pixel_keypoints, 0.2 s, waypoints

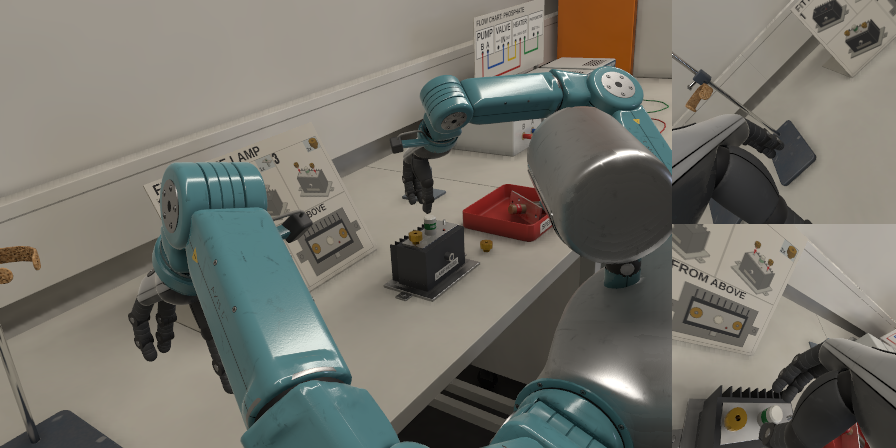R 153 -41 1193, 10 92 39, -21 -36 91, 34, tips 14 23 124, 24 71 125, 7 71 125. L -145 139 670, 10 92 39, 75 18 -63, 96, tips 15 12 123, 21 -106 124, 4 -106 125. Base. Camera 603, -10 -92 -39

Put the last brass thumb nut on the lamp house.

R597357521608459519592445520t501498500i500502500m500502500 L334545501395733501324679501 B500500500
